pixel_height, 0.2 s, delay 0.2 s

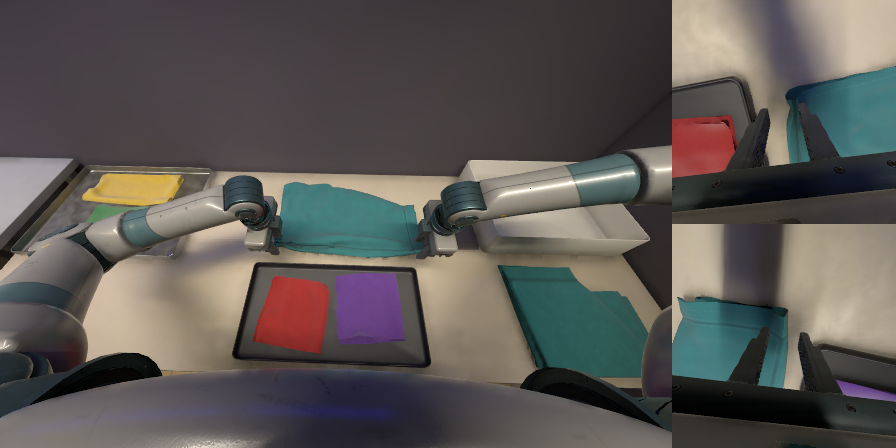R 244 613 337, 0 99 17, -1 17 -99, 41. L -176 615 352, 1 99 17, 6 -17 98, 41. Base. Camera 673, 0 82 57, 100 0 0

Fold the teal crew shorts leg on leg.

R424234106494473497506 L276230102494533505508 B500500500
